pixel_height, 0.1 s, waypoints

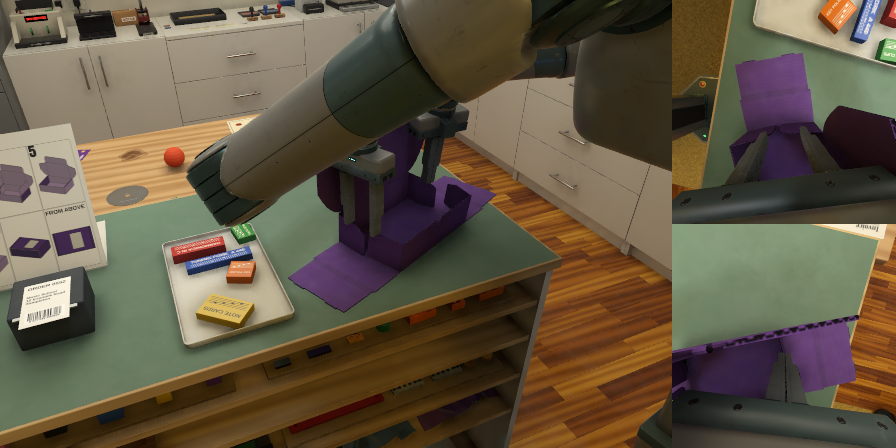R 196 581 1074, -8 99 7, 89 4 46, 0. L 34 578 880, 1 100 -1, -72 1 69, 58. Base. Camera 662, -2 55 84, 100 3 0

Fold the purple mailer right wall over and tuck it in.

R430175076500500500505 L362226075500500500502 B500500500
